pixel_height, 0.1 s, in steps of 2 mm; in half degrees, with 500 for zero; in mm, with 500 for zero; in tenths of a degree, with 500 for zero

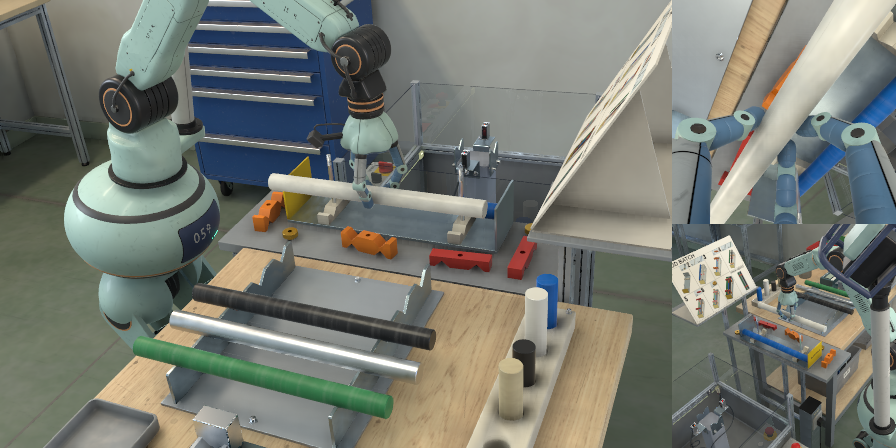R -5 667 1243, 0 100 -1, 42 1 91, 26, tips 0 -28 147, 13 11 143, -14 11 143. Base. Camera 1687, -5 50 86, 99 11 0

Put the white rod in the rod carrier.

R383175512501500500485t500517494i496488496m504489496 B500500500
